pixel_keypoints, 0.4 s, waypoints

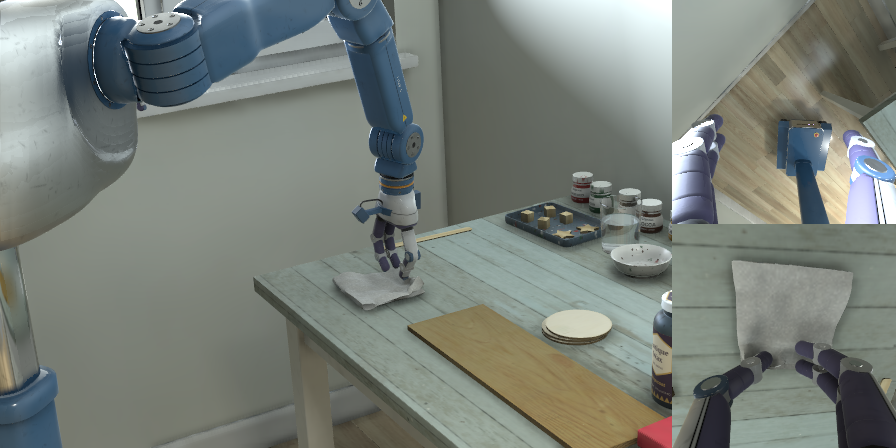R 108 74 1871, 3 91 42, -50 -35 79, 24, tips 0 -21 146, 12 20 146, -12 20 146. L -448 -236 2076, 7 94 34, 95 4 -32, 126, tips 0 75 145, 12 -74 147, -12 -74 147. Camera 759, -8 -94 -34

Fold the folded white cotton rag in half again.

R563482505572582504557566507t500500500i500501500m500501500 L262228500304319500239318500
